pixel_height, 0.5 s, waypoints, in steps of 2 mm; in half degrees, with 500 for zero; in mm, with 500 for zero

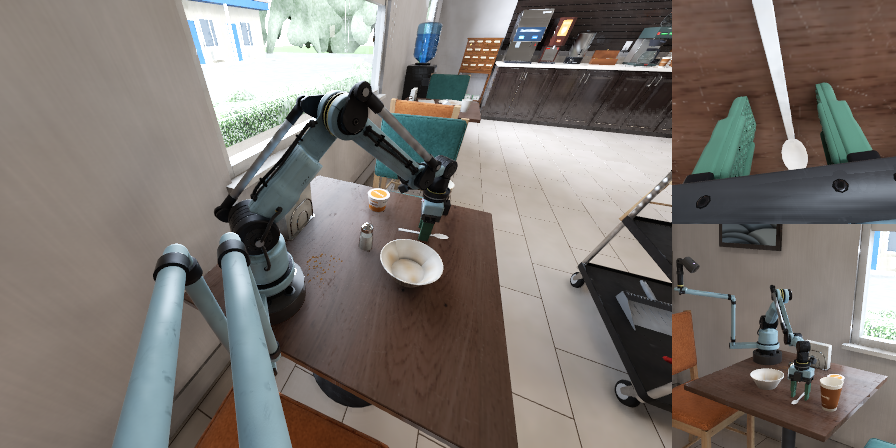R 274 465 547, 0 100 0, 29 0 96, 50. Camera 1218, 0 62 78, 100 0 0

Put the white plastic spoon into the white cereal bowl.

R423230376500500500463
